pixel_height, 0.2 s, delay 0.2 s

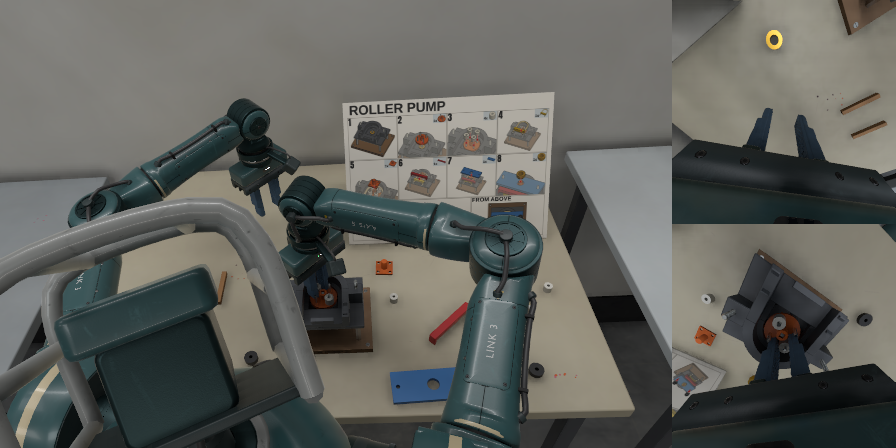R -87 719 571, 1 100 0, -71 0 -70, 14. L -195 703 782, 0 100 0, -71 0 -71, 32. Base. Camera 814, -5 70 71, 100 7 0

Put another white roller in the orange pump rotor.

R317286095500500500515 L267204111 B500500500
